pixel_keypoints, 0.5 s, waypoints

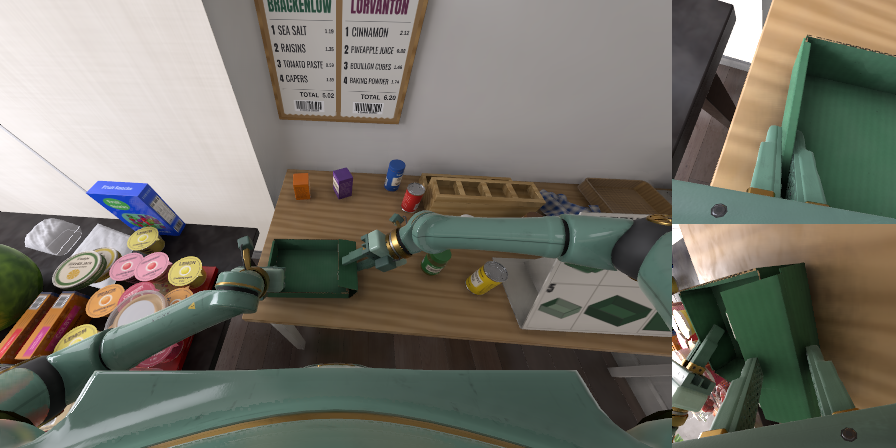R 44 101 576, -70 41 58, 71 42 56, 40. L -175 125 604, -1 1 100, 100 3 1, 6. Base. Head 0 54. Camera 589, 0 -58 -81

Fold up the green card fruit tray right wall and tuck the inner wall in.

R536524467500552515518560489 L420585506438568505432568505 B500500500
